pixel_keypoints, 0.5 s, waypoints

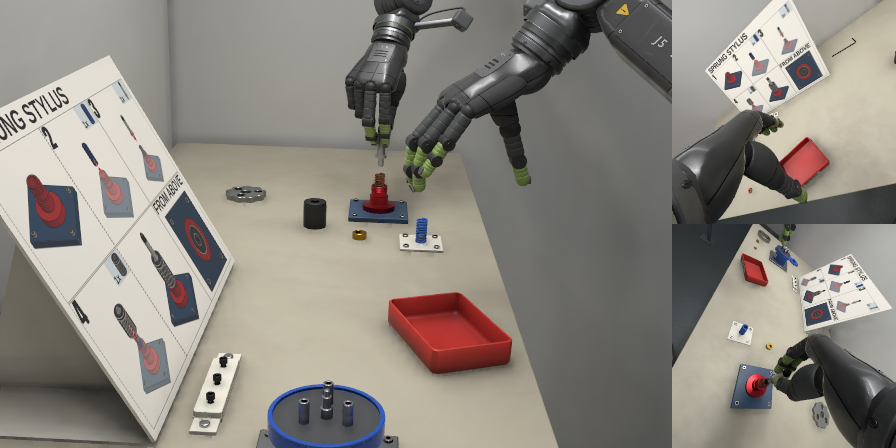R 70 -132 1315, -3 95 32, -39 29 -87, 3, tips 15 38 125, 23 56 125, 6 57 125, -10 43 56, -22 42 51. L 141 -51 931, -2 94 33, 99 -1 12, 96, tips 15 12 123, 21 -106 124, 4 -106 125, -13 -107 122, -28 -104 102. Base. Camera 427, 3 -94 -33

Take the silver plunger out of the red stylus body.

R488256455489379455484383458t501509497i499494498m500496498r500500500l501499501 L640258500683426500578427500 B500500500
